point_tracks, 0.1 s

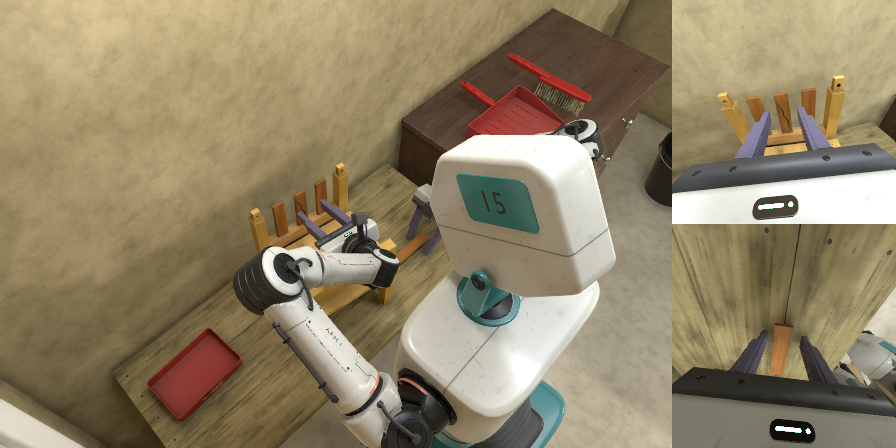R 238 53 1542, -24 73 64, 69 59 -42, 60. L -50 -27 1232, -53 -44 73, 82 -48 31, 50. Base. Camera 1321, -1 -57 -82
0: (433.3, 210.4, 1.465)
1: (407.9, 233.3, 1.559)
2: (429.0, 250.4, 1.525)
10: (341.2, 235.2, 1.145)
11: (325.6, 204.1, 1.243)
12: (300.0, 218.5, 1.222)
base: (0.000, 0.000, 0.000)

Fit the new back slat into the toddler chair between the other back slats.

0: (433.0, 209.7, 1.465)
1: (407.6, 232.5, 1.559)
2: (428.7, 249.7, 1.525)
10: (341.2, 235.2, 1.145)
11: (325.5, 204.2, 1.243)
12: (300.0, 218.5, 1.222)
